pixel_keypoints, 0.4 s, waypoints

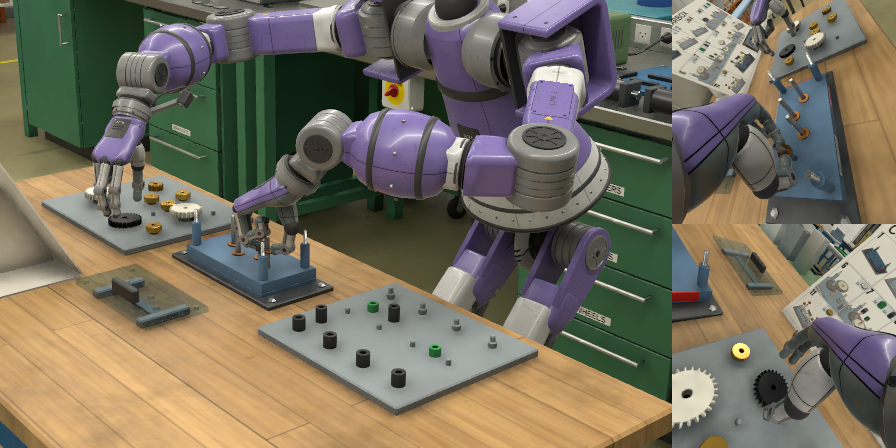R -351 -37 1863, -1 94 34, -35 31 -88, 67, tips 15 6 124, 24 88 126, 6 88 125, -10 41 66. L -104 46 1649, -1 94 35, 90 16 -41, 6, tips 18 -32 107, 18 -61 108, 7 -45 63, -10 -43 56. Base. Camera 662, 1 -94 -34

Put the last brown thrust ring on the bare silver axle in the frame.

R286361500302454499277476501t500500500i500500500m500500500r500500500 L429438502435555503423551501t500497497i501505498m500500500r500500500 B500500500
